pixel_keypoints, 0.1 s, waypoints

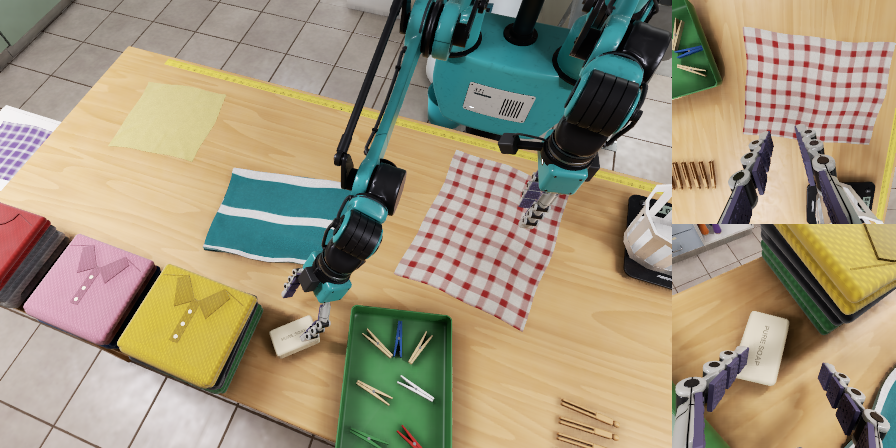R -75 178 891, -43 63 65, -42 -77 47, 88. L 334 -24 777, 2 49 87, 18 -86 48, 30. Camera 905, -3 -49 -87

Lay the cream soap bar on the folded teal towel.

R487589514469656528456615503 L718417501690461501691497500
